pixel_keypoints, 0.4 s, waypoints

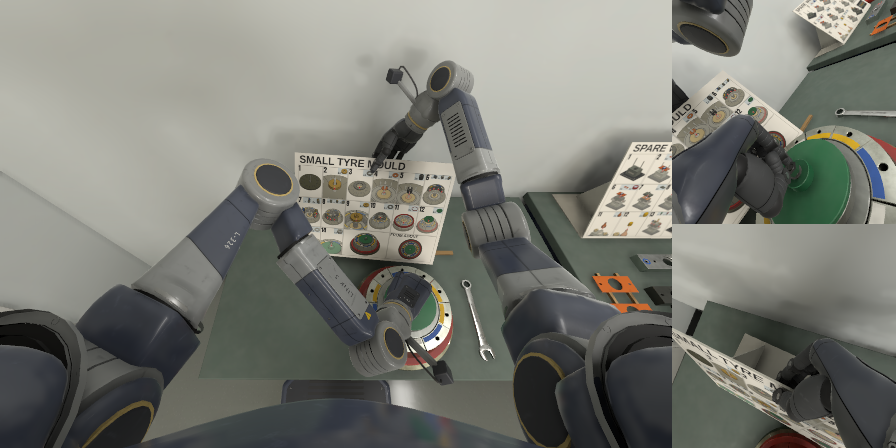R 99 -147 619, -52 83 21, -7 -28 96, 0, tips 15 40 124, 21 52 125, 4 52 125, -12 50 121, -27 49 108. L 183 174 567, 20 32 93, -58 80 -15, 0, tips 21 -44 81, 16 -54 126, 6 -44 74, -10 -40 66, -22 -39 60. Base. Head 0 56. Camera 706, 0 -56 -83

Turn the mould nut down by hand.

R563353499537415492536415504t505541473i497476487m500493497r501493497l501500500 L584622472575627476579616477t500499501i501507498m500500501r500500500l500500500 B500501500
